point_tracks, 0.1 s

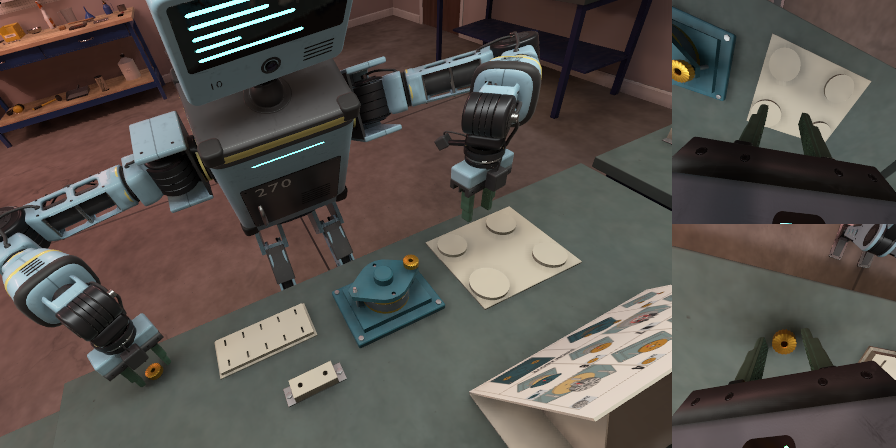R -378 299 751, 16 72 67, 66 -58 47, 48. L 288 -31 748, 17 73 67, 84 -46 29, 44. Base. Camera 676, -16 -73 -67
0: (118.7, 338.4, 0.671)
1: (136.1, 381.3, 0.735)
2: (165.9, 355.9, 0.767)
10: (481.9, 158.5, 0.668)
11: (487.2, 201.1, 0.757)
12: (464.3, 215.0, 0.739)
base: (0.000, 0.000, 0.000)

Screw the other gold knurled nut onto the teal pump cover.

0: (118.6, 338.2, 0.670)
1: (137.0, 380.4, 0.736)
2: (165.0, 356.4, 0.766)
